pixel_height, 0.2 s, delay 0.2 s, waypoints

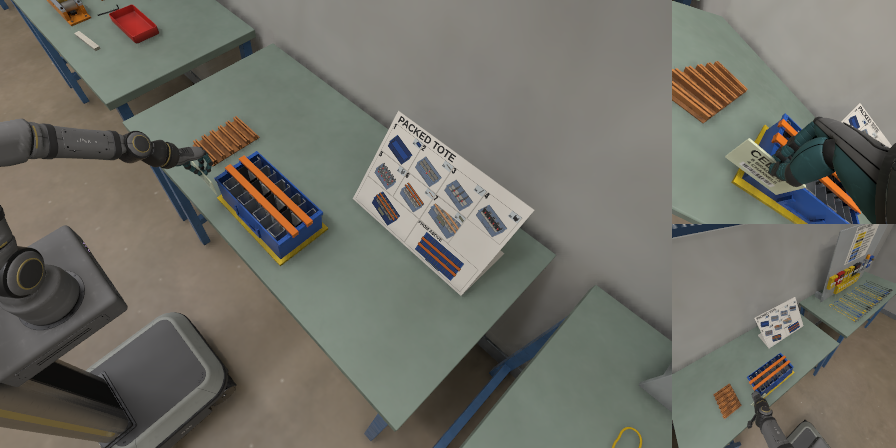R -364 890 720, 9 100 3, 82 -9 56, 0, tips 13 31 104, 18 41 105, 4 43 105. Base. Camera 1031, 0 85 52, 100 0 0

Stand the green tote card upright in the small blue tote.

R213182141499494504501t503514495i499495498m500496498 B500501500
